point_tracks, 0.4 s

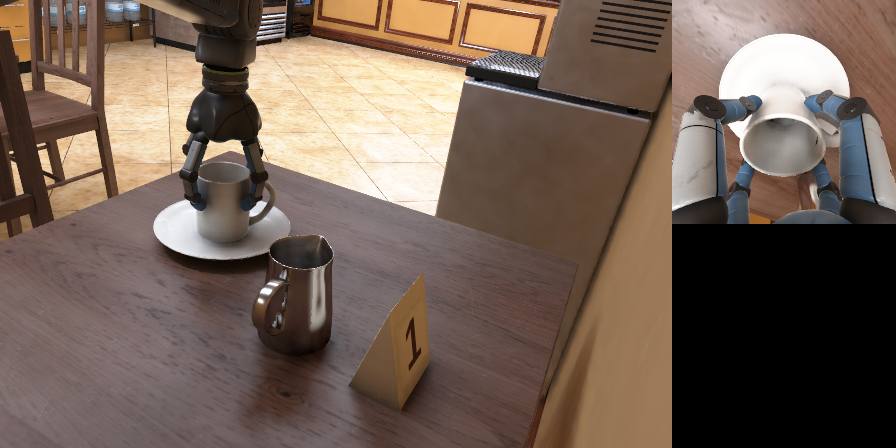R -162 -47 782, -11 88 46, 82 34 -45, 71, tips 0 -44 146, 43 -1 146, 0 43 146, -44 -1 146. Camera 411, 11 -88 -46
0: (224.2, 109.5, 0.726)
1: (200.6, 181.0, 0.802)
2: (246.6, 200.7, 0.761)
3: (0.000, -0.044, 0.146)
4: (0.043, -0.001, 0.146)
5: (0.000, 0.043, 0.146)
6: (-0.044, -0.001, 0.146)

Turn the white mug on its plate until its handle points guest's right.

0: (224.5, 98.1, 0.719)
1: (215.3, 170.6, 0.803)
2: (231.8, 191.7, 0.746)
3: (0.000, -0.024, 0.140)
4: (0.010, 0.000, 0.134)
5: (0.000, 0.011, 0.135)
6: (-0.010, 0.001, 0.134)
